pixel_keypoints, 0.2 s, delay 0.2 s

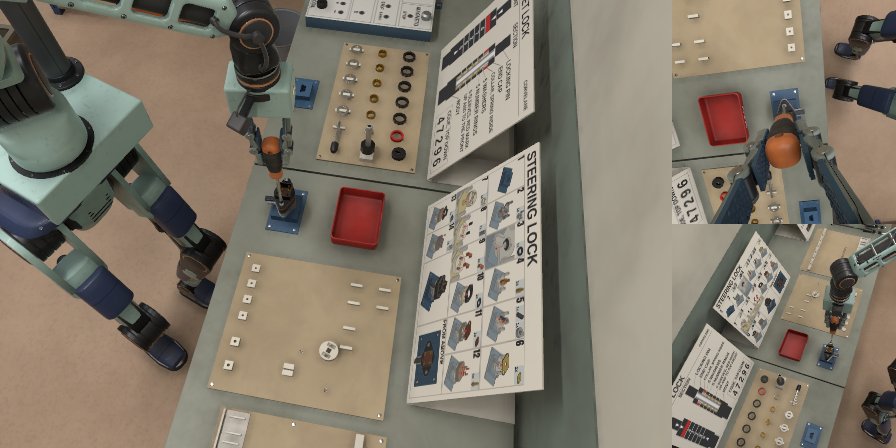R -110 -125 893, 0 49 87, -100 -3 2, 31. Base. Camera 1768, 0 -49 -87

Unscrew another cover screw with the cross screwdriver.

R428322501444381510428404491 B500500500
